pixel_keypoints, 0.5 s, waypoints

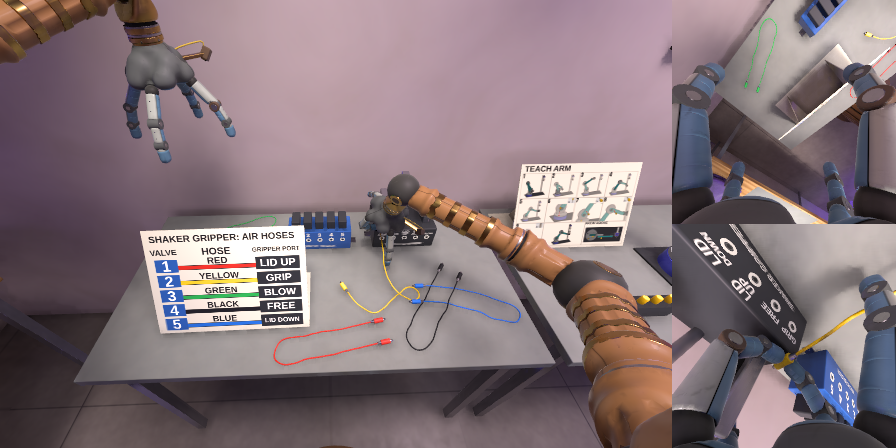R 147 12 980, -9 35 93, -98 13 -14, 7, tips 0 -13 163, 126 0 172, 0 13 162, -127 0 172. L -362 -220 667, 0 72 69, 100 -3 3, 195, tips 0 110 179, 110 0 179, 0 -110 179, -110 0 179. Base. Camera 783, 0 -72 -70

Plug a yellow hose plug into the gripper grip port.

R551483495544502495539503496t500503498i501500500m500496498r500500500 L326278500393359500301361500 B500500500
